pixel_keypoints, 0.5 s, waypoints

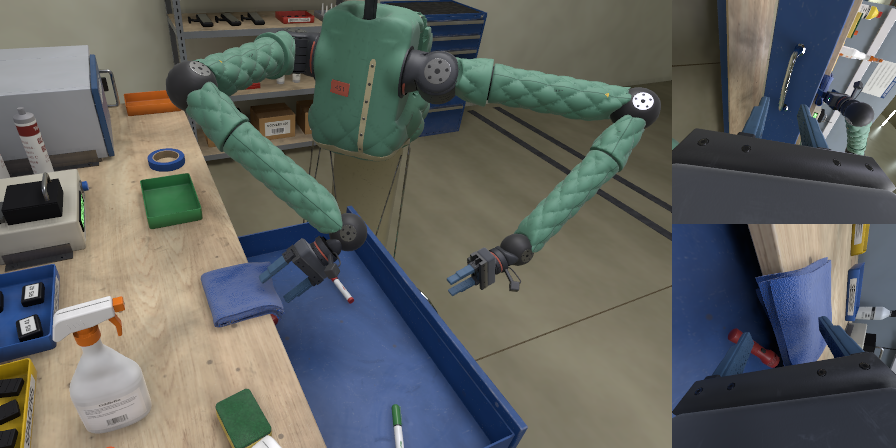R -136 147 1048, -79 62 5, -47 -54 -70, 92. L 314 165 1212, -88 45 -15, -24 -69 -69, 40. Camera 913, 6 -80 -60

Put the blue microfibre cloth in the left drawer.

R464554488438618491407584485 L652559500
